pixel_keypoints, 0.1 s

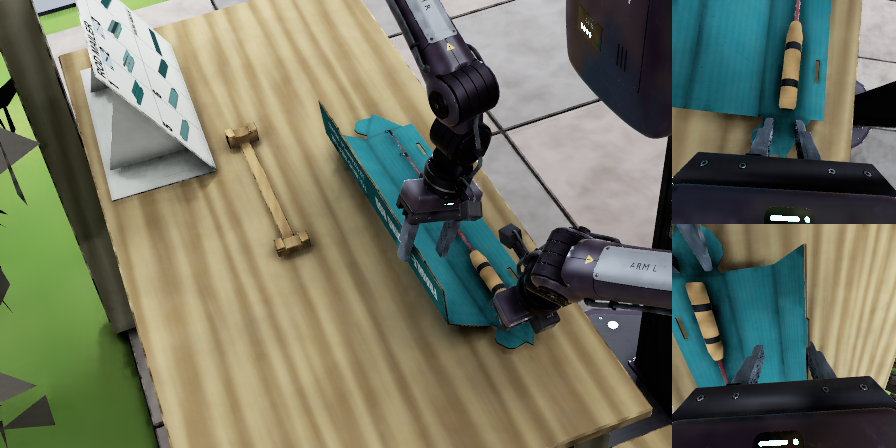R 131 38 1583, -20 77 61, -91 9 -41, 55. L 270 138 1571, -8 35 93, 92 -34 20, 28. Base. Camera 1246, -11 -70 -70

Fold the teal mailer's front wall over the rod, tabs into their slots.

R594448498601536499559548502 L700611507694638506665656506 B500500500
